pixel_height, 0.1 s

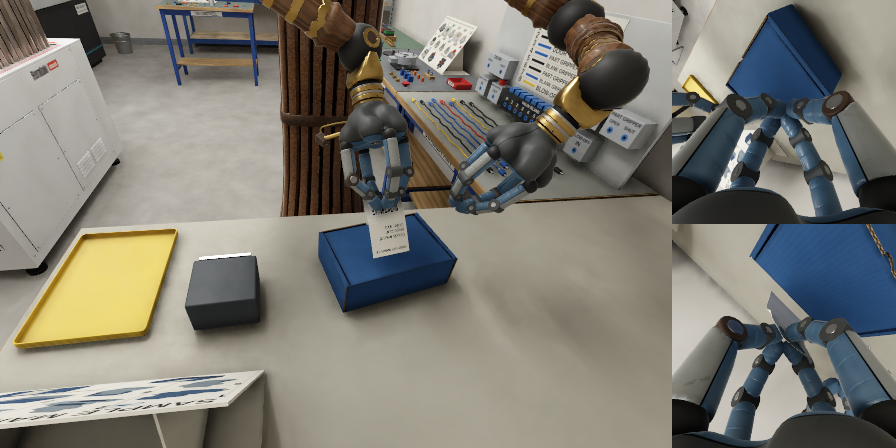R 111 349 485, 21 77 -60, 94 1 34, 5, tips 0 -14 176, 16 1 177, 0 10 174, -11 -1 174. L 265 360 505, -53 85 1, 79 50 35, 8, tips 0 16 176, 12 3 176, 5 -11 176, -6 1 176. Base. Camera 549, 4 64 76, 100 -6 0

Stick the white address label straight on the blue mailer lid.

R386200200500499499495t500503499i491499495m500496498r504501498 L460202189500500500502t500501501i503498501m500500500r499500501 B500500500
